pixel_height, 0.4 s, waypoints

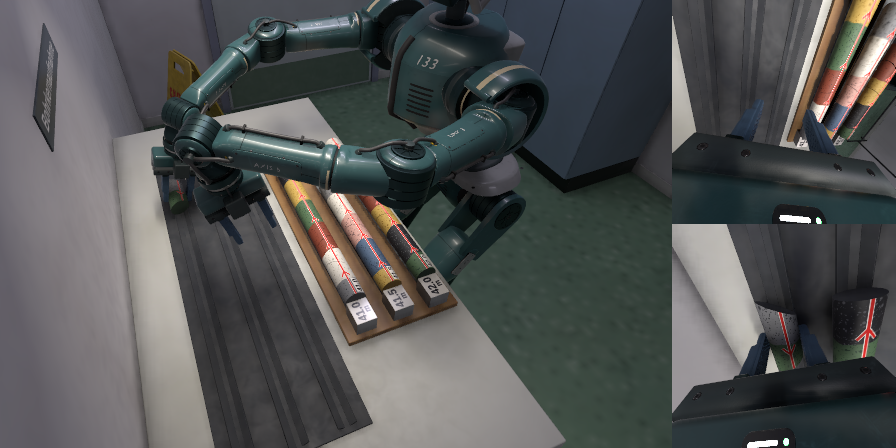R -379 704 823, -25 96 -11, 89 27 37, 41. L -152 581 587, 25 96 9, 89 -26 37, 56. Base. Camera 732, -1 70 72, 100 1 0

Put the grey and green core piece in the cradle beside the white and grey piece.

R176179073502495501490 L253227150 B500500500
